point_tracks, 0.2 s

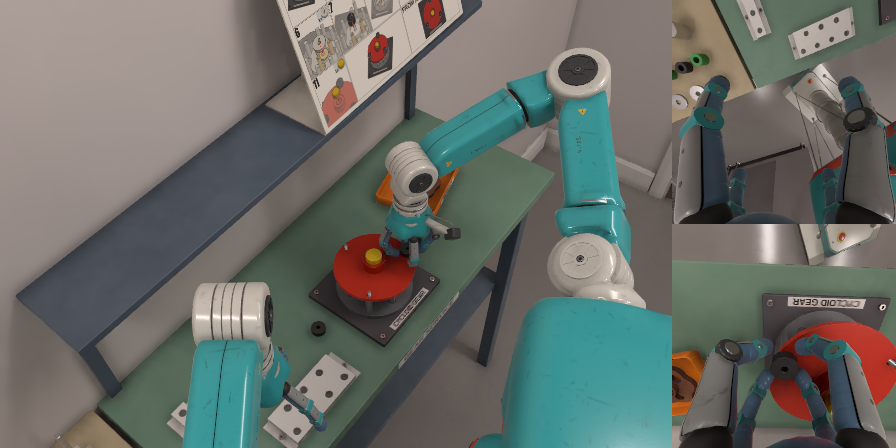R 135 48 1261, 6 64 76, -99 14 -4, 34, tips 0 -24 123, 24 0 123, 0 23 123, -24 0 123. L -89 228 830, 5 64 77, 27 -75 61, 126, tips 0 73 123, 73 0 123, 0 -73 123, -73 0 123. Camera 1100, -5 -64 -77
0: (409.0, 206.2, 1.170)
1: (421.7, 246.6, 1.262)
2: (393.3, 250.8, 1.260)
3: (0.000, -0.024, 0.123)
4: (0.024, 0.000, 0.123)
5: (0.000, 0.023, 0.123)
6: (-0.024, 0.000, 0.123)
10: (247.1, 361.4, 0.739)
11: (280.8, 357.0, 0.875)
12: (241.3, 466.2, 0.786)
13: (0.000, 0.073, 0.123)
14: (0.073, 0.000, 0.123)
15: (0.000, -0.073, 0.123)
16: (-0.073, 0.000, 0.123)

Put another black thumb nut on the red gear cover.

0: (408.6, 206.1, 1.170)
1: (419.9, 246.9, 1.263)
2: (394.3, 250.5, 1.261)
3: (0.000, -0.019, 0.123)
4: (0.020, 0.000, 0.123)
5: (0.000, 0.019, 0.123)
6: (-0.020, 0.000, 0.123)
10: (247.0, 361.2, 0.739)
11: (280.8, 356.9, 0.875)
12: (241.3, 466.0, 0.786)
